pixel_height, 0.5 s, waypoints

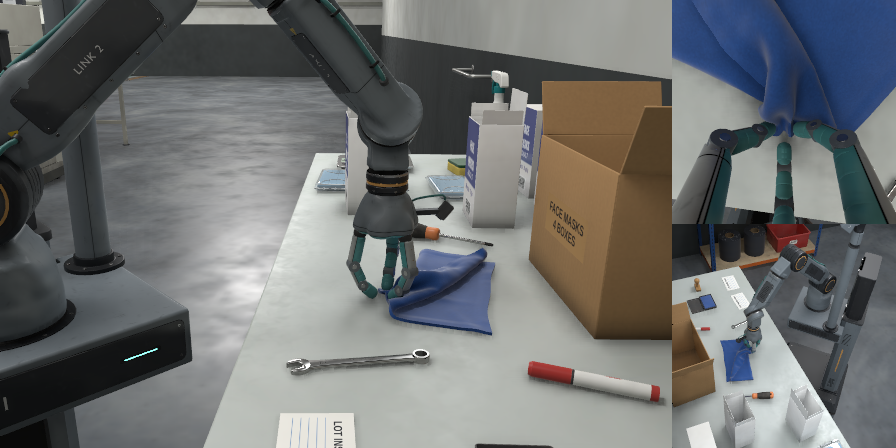R 73 363 831, 0 100 0, -32 0 -95, 22, tips 0 -20 147, 17 11 146, -15 9 147. Camera 380, 0 30 95, 100 0 0

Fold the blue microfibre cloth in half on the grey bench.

R386289015500500500482t500510500i493495501m509495500
